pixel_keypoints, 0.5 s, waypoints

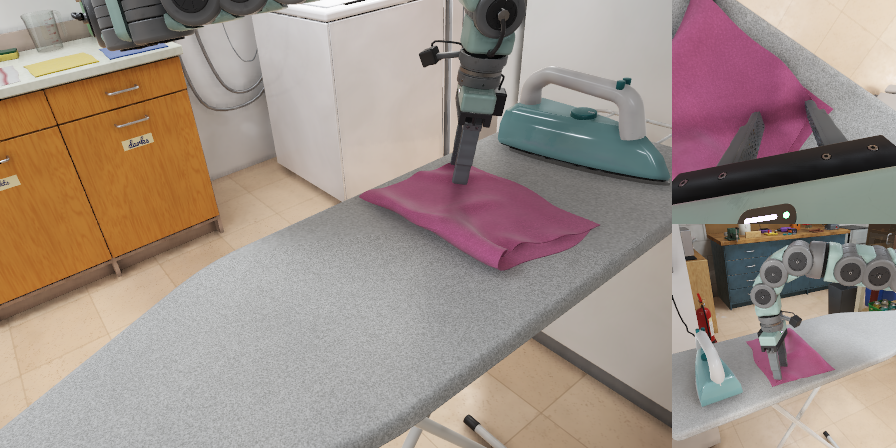R 207 -95 861, -5 83 56, 15 -55 82, 56. Base. Camera 1302, -10 -84 -54

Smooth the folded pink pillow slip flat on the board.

R636318502624436502621405502 B499500500
